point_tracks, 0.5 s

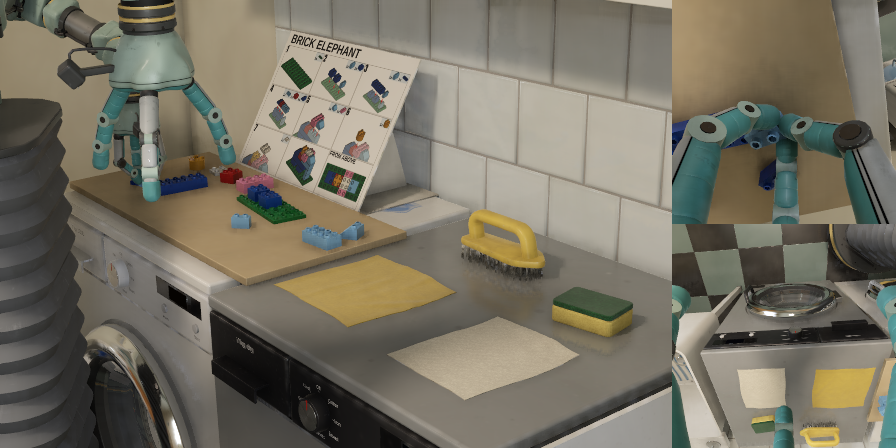R -193 -64 1229, 3 94 34, -4 -33 94, 142, tips 0 -82 147, 71 41 147, -71 41 147. L -365 -86 2089, 3 94 34, -71 26 -65, 4, tips 0 4 143, 13 -5 145, -12 -4 145. Base. Camera 664, -3 -94 -34
0: (149.9, 56.5, 1.188)
1: (150.7, 187.5, 1.152)
2: (166.6, 145.1, 1.305)
3: (0.000, -0.082, 0.147)
4: (0.071, 0.041, 0.147)
5: (-0.071, 0.041, 0.147)
10: (133.4, 114.3, 2.049)
11: (134.1, 178.5, 2.081)
12: (144.9, 175.4, 2.097)
13: (0.000, 0.004, 0.143)
14: (0.013, -0.005, 0.145)
15: (-0.012, -0.004, 0.145)
base: (0.000, 0.000, 0.000)

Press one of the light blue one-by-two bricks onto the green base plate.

0: (150.3, 56.4, 1.188)
1: (151.1, 187.5, 1.152)
2: (166.9, 144.9, 1.305)
10: (174.5, 94.8, 1.980)
11: (174.4, 161.5, 2.014)
12: (190.0, 157.1, 2.033)
13: (0.000, -0.008, 0.136)
14: (-0.017, 0.005, 0.125)
15: (0.018, 0.004, 0.124)
